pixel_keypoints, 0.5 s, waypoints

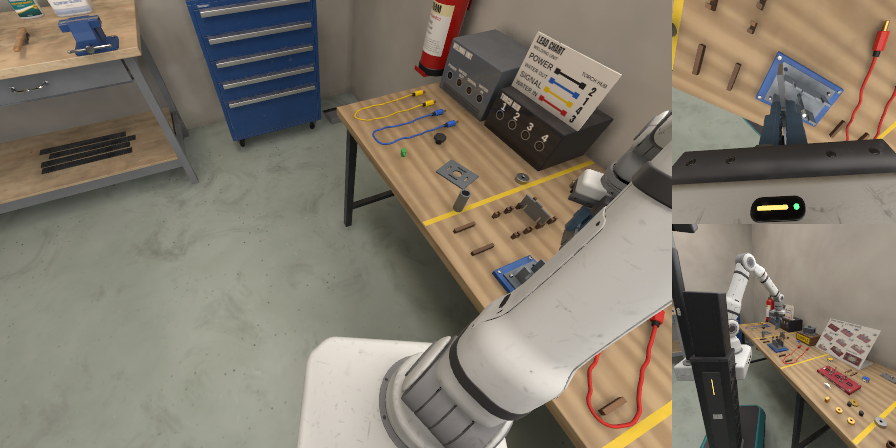R 503 5 628, 0 59 81, 84 44 -32, 5. Base. Head 4 54. Camera 712, 0 -59 -81

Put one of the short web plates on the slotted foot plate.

R808515422753561436762572432 B500500500
